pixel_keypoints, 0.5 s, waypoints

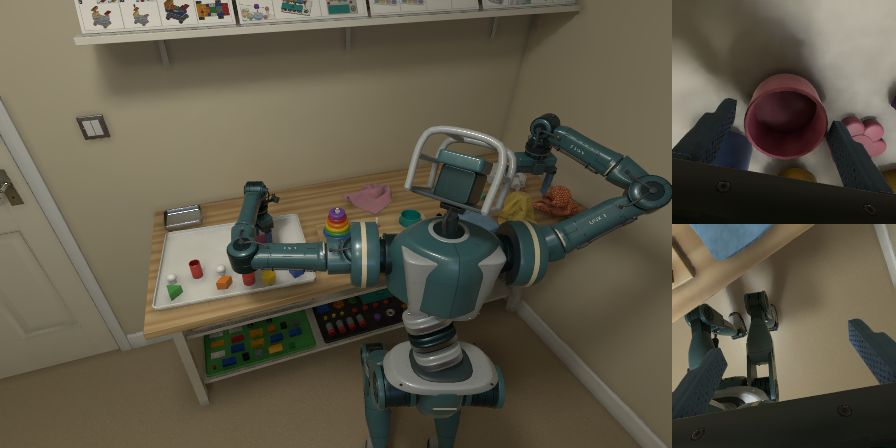R 591 -106 1191, 1 81 59, 100 -1 -1, 110. L -269 56 1397, 1 81 59, 63 45 -63, 82. Base. Camera 909, -1 -81 -59

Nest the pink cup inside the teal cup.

L422481500433530503420513498 B500500500
